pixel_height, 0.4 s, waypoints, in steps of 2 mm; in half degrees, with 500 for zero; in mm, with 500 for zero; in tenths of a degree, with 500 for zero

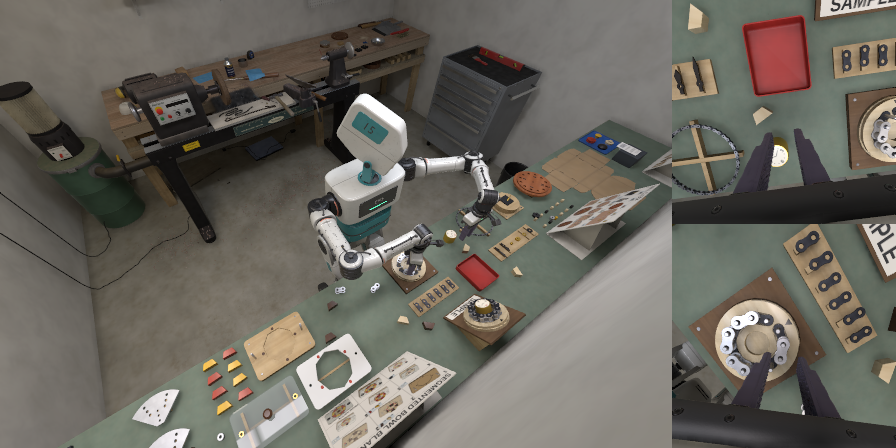R 319 1140 634, 1 100 0, -15 0 -99, 40. L 588 1088 772, -1 100 0, -84 -1 -55, 32. Base. Camera 2095, -1 79 61, 100 1 0

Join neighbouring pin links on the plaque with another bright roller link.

R392273481500446501500 L464235503500500500500 B500500500
